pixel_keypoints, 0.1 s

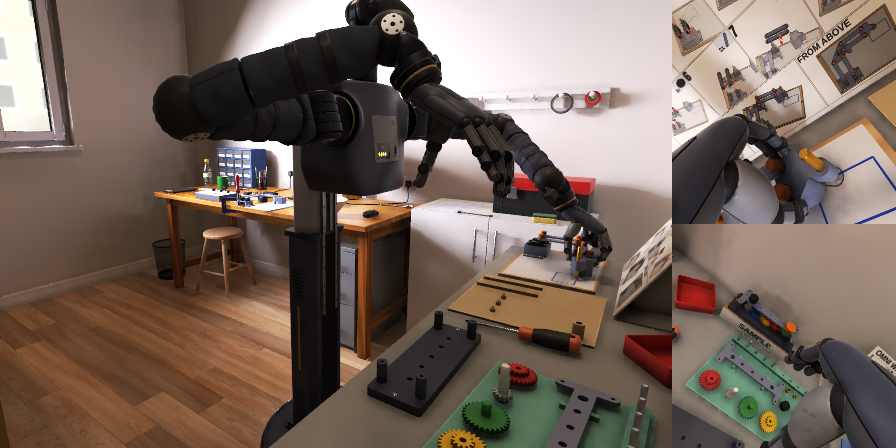R 171 -57 576, 0 97 23, 81 13 -57, 96, tips 15 -12 123, 21 106 124, 4 106 125, -13 107 122, -28 104 102. L 648 88 1088, 1 97 23, -84 -12 53, 44, tips 16 -15 124, 23 -74 125, 6 -74 126, -11 -43 56, -22 -42 51. Base. Camera 388, 0 -97 -22

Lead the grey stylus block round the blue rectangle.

R628302499t500500500 L751482500734547496757551503t500493499i499503499m500503499r500500500l500500500 B500500500
